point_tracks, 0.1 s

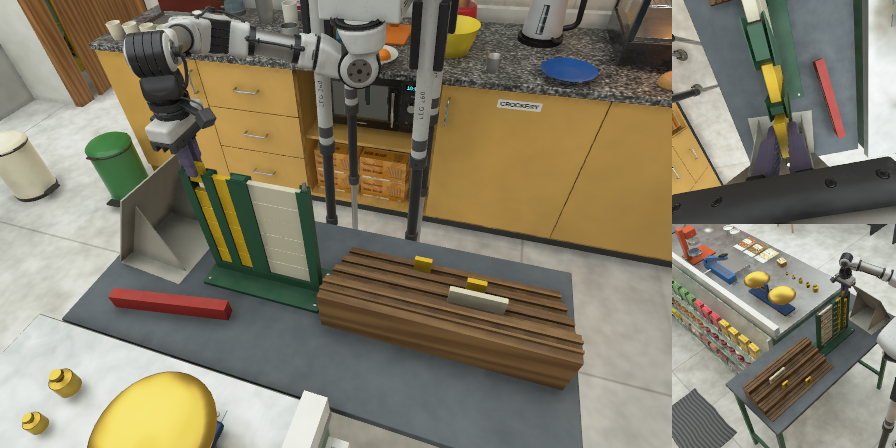R -277 -110 808, 6 70 71, -32 69 -65, 11. Base. Camera 803, -6 -70 -71
0: (172.8, 111.9, 0.723)
1: (197.7, 162.0, 0.818)
2: (189.2, 171.4, 0.798)
base: (0.000, 0.000, 0.000)

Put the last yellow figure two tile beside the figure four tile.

0: (174.4, 115.0, 0.727)
1: (197.6, 166.1, 0.819)
2: (192.1, 172.2, 0.806)
